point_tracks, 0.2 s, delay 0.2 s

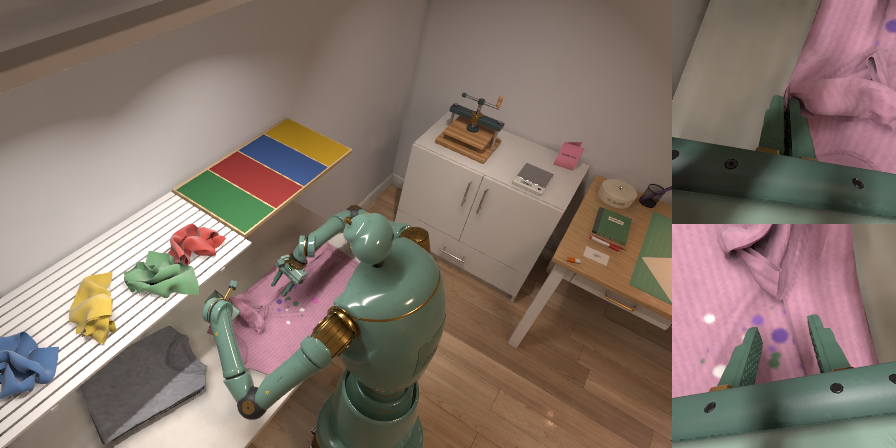R -211 241 1776, -52 77 37, -72 -63 29, 47. L -383 273 1657, -11 2 99, 76 64 7, 3. Base. Camera 2302, 8 -71 -70
0: (294.3, 263.7, 1.732)
1: (284.7, 293.4, 1.767)
2: (272.4, 281.5, 1.786)
10: (220.7, 306.7, 1.538)
11: (227.9, 303.5, 1.658)
12: (222.7, 299.3, 1.657)
base: (0.000, 0.000, 0.000)

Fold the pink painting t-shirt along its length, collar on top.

0: (291.6, 268.9, 1.719)
1: (280.6, 299.5, 1.743)
2: (269.6, 287.1, 1.771)
10: (220.7, 306.8, 1.538)
11: (228.2, 303.7, 1.658)
12: (222.4, 299.1, 1.657)
